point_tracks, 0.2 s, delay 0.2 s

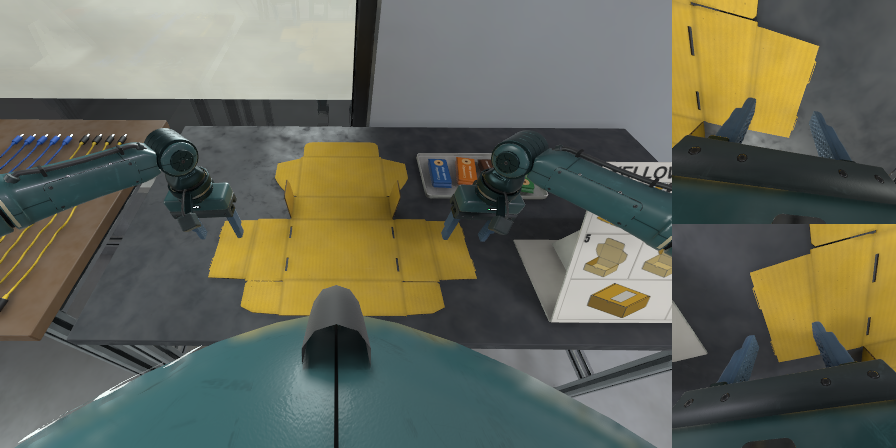R 271 20 630, -7 62 79, -100 -4 -5, 70. L -245 17 635, 7 62 78, -100 4 6, 70. Base. Head 0 52. Camera 563, 0 -62 -78
0: (491.1, 193.1, 0.536)
1: (484.7, 233.6, 0.632)
2: (443.1, 231.9, 0.628)
10: (194.9, 191.0, 0.541)
11: (199.0, 231.7, 0.638)
12: (240.3, 230.1, 0.632)
base: (0.000, 0.000, 0.000)
head: (0.001, 0.900)

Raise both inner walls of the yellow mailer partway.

0: (479.0, 209.4, 0.569)
1: (474.6, 245.5, 0.666)
2: (435.1, 243.9, 0.661)
10: (207.4, 208.5, 0.573)
11: (209.5, 244.8, 0.669)
12: (248.8, 243.3, 0.664)
head: (0.003, 0.898)
